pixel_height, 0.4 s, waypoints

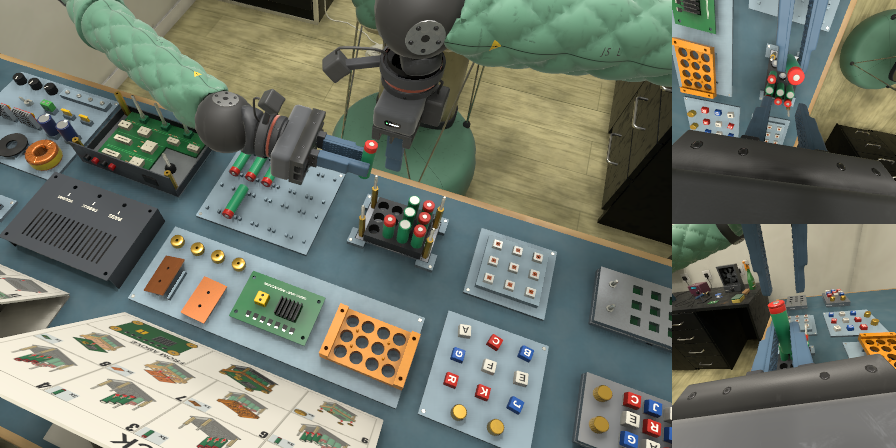R 31 545 432, 96 11 -27, -26 -10 -96, 17. L 77 499 414, 0 100 0, 37 0 93, 32. Base. Camera 698, -1 86 52, 100 1 0

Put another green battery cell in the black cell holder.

R381165156506511486483 L398149199 B500500500
